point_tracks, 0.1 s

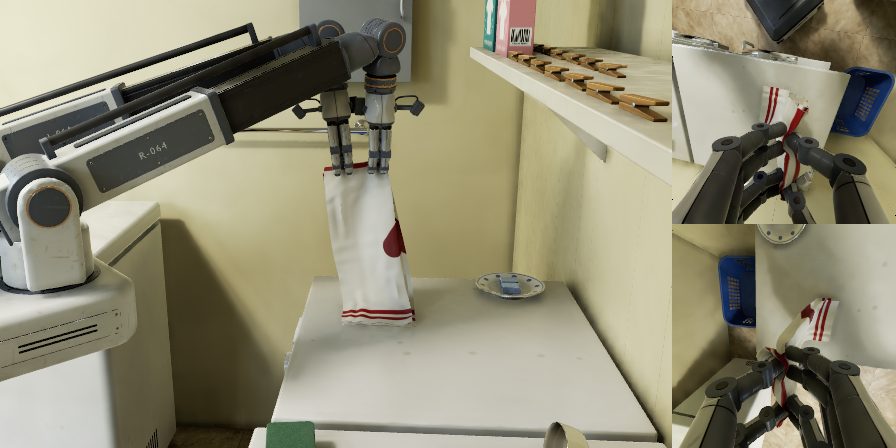R 79 -113 1407, -2 91 42, 5 42 -91, 0, tips 0 -7 143, 12 8 145, -12 8 145. L 13 -109 1403, 12 98 16, -3 -15 99, 0, tips 0 10 143, 12 -5 145, -12 -5 145. Camera 575, -1 -96 -28
0: (378.6, 103.9, 1.356)
1: (375.4, 162.6, 1.416)
2: (376.4, 166.2, 1.398)
3: (0.000, -0.007, 0.143)
4: (0.012, 0.008, 0.145)
5: (-0.012, 0.008, 0.145)
10: (334.3, 104.2, 1.385)
11: (341.4, 166.3, 1.413)
12: (341.8, 167.1, 1.394)
13: (0.000, 0.010, 0.143)
14: (0.012, -0.005, 0.145)
15: (-0.012, -0.005, 0.145)

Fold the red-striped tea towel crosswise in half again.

0: (376.9, 81.5, 1.354)
1: (374.9, 141.4, 1.413)
2: (375.9, 144.7, 1.395)
3: (0.000, -0.005, 0.142)
4: (0.012, 0.006, 0.144)
5: (-0.012, 0.007, 0.145)
10: (331.1, 82.4, 1.380)
11: (341.1, 144.6, 1.411)
12: (341.5, 145.4, 1.391)
13: (0.000, 0.008, 0.142)
14: (0.012, -0.003, 0.144)
15: (-0.012, -0.003, 0.144)
